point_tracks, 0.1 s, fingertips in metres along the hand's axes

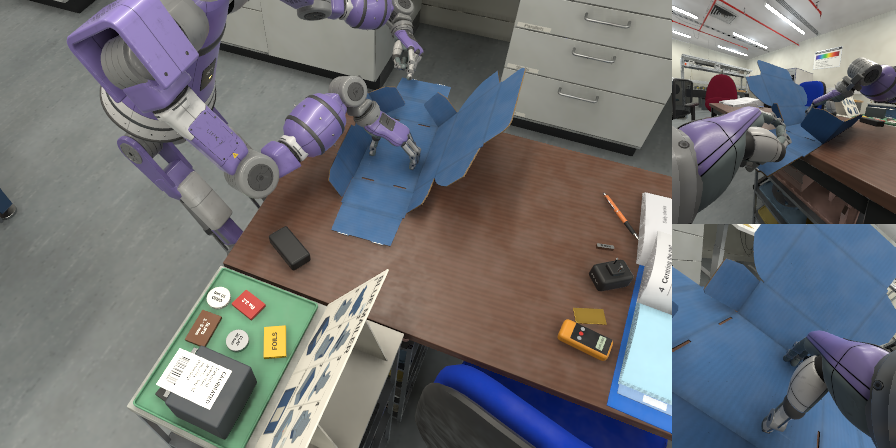R 143 -173 1386, 6 60 80, 96 20 -22, 89, tips 15 -5 124, 21 99 126, 4 99 125, -12 100 121. L 172 -413 1557, -32 94 11, -59 -28 76, 0, tips 33 -78 95, 29 -109 121, 5 -40 64, -10 -37 59. Base. Camera 1771, -4 -60 -80
0: (393.1, 118.1, 1.290)
1: (371.0, 150.3, 1.398)
2: (413.6, 157.7, 1.374)
3 thumb: (0.015, -0.005, 0.124)
4 index: (0.021, 0.099, 0.126)
5 middle: (0.004, 0.099, 0.125)
6 ring: (-0.012, 0.100, 0.121)
10: (410.5, 34.1, 1.544)
11: (394.0, 75.7, 1.565)
12: (398.8, 76.3, 1.550)
13 thumb: (0.033, -0.078, 0.095)
14 index: (0.029, -0.109, 0.121)
15 middle: (0.005, -0.040, 0.064)
16 ring: (-0.010, -0.037, 0.059)
base: (0.000, 0.000, 0.000)

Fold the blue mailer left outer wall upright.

0: (391.8, 121.7, 1.298)
1: (370.2, 153.8, 1.406)
2: (412.2, 161.0, 1.382)
3 thumb: (0.017, -0.004, 0.125)
5 middle: (0.004, 0.100, 0.126)
6 ring: (-0.013, 0.100, 0.121)
10: (408.4, 30.9, 1.552)
11: (393.9, 73.1, 1.573)
12: (399.2, 73.6, 1.559)
14 index: (0.030, -0.110, 0.121)
